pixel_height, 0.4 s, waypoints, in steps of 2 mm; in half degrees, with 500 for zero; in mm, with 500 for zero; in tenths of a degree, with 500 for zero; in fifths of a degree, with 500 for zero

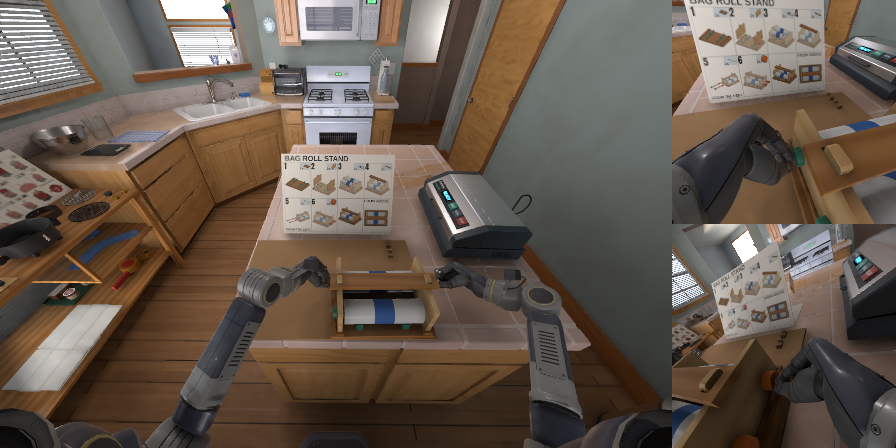R 274 555 377, -88 48 2, 3 0 100, 0, tips 13 38 126, 18 47 124, 6 43 72, -10 40 63, -22 39 57. L -23 556 378, 60 80 3, 4 0 -100, 0, tips 12 -37 124, 20 -44 121, 5 -49 125, -12 -51 122, -28 -53 110. Base. Head 0 41. Camera 1533, 0 66 75, 100 0 0

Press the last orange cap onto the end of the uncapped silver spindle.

R429281488499496502501t502505498i499504501m500500501r500500500l500500500 L327283488499503497500t502495499i502490505m500501500r500499500l500500500 B500500500 E500500
